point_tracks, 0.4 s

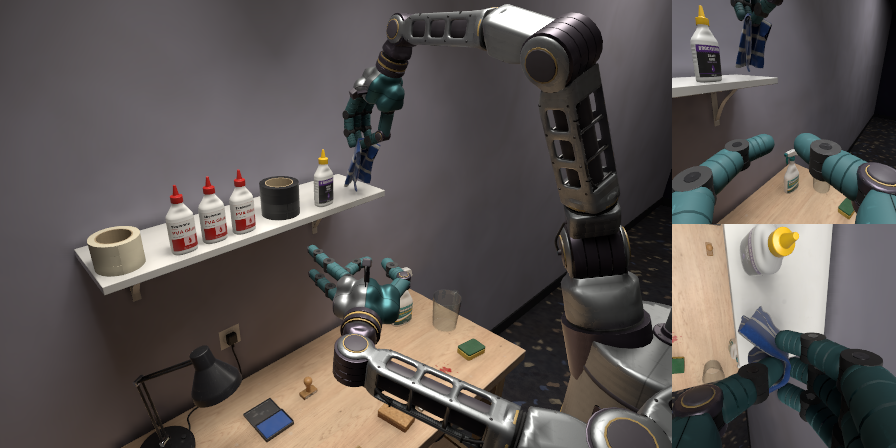R 83 -266 1397, -27 68 68, -60 -68 43, 0, tips 0 -16 232, 37 2 233, 0 13 236, -37 4 233. L 104 105 1156, 20 -44 87, 98 7 -19, 23, tips 0 27 232, 37 -164 207, 0 -24 234, -37 -164 207. Camera 2103, -1 -91 -42
0: (374.6, 104.5, 1.315)
1: (363.8, 139.5, 1.393)
2: (359.7, 135.6, 1.402)
3: (0.000, -0.016, 0.232)
4: (0.037, 0.002, 0.233)
5: (0.000, 0.013, 0.236)
6: (-0.037, 0.004, 0.233)
10: (368.9, 290.4, 1.051)
11: (383.5, 264.5, 1.152)
12: (366.8, 263.0, 1.160)
13: (0.000, 0.027, 0.232)
14: (0.037, -0.164, 0.207)
15: (0.000, -0.024, 0.234)
16: (-0.037, -0.164, 0.207)

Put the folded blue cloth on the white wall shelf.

0: (355.9, 101.7, 1.373)
1: (343.7, 133.1, 1.456)
2: (340.1, 128.9, 1.463)
3: (0.000, -0.008, 0.229)
4: (0.037, 0.003, 0.234)
5: (0.000, 0.004, 0.233)
6: (-0.037, 0.004, 0.234)
10: (369.2, 290.4, 1.051)
11: (384.0, 264.5, 1.151)
12: (367.3, 262.9, 1.160)
15: (0.000, -0.025, 0.234)
16: (-0.037, -0.165, 0.207)
